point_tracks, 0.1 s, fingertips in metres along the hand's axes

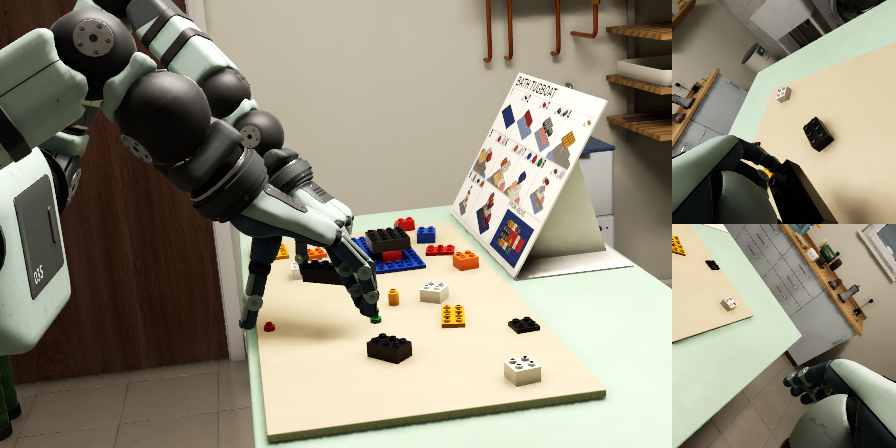R -25 72 784, 8 96 27, 97 -14 20, 81, tips 13 -10 103, 18 89 104, 3 89 105, -11 90 102. L -10 60 1231, 8 96 27, -88 -5 46, 40, tips 13 -4 105, 12 -74 105, 5 -37 52, -8 -36 47. Base. Camera 490, -8 -96 -27
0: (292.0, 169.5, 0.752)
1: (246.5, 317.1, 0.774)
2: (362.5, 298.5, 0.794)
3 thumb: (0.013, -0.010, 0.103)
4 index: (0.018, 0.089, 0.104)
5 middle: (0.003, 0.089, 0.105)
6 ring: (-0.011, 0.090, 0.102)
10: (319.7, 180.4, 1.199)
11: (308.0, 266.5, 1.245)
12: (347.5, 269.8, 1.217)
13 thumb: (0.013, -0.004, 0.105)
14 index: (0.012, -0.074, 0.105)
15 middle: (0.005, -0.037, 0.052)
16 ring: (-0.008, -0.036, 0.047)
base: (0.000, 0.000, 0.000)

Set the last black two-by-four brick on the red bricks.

0: (291.9, 169.5, 0.752)
1: (246.5, 317.0, 0.774)
2: (362.5, 298.4, 0.794)
10: (329.0, 169.1, 1.249)
11: (321.5, 253.0, 1.290)
12: (351.2, 254.3, 1.273)
13 thumb: (0.014, -0.024, 0.104)
14 index: (0.014, -0.054, 0.104)
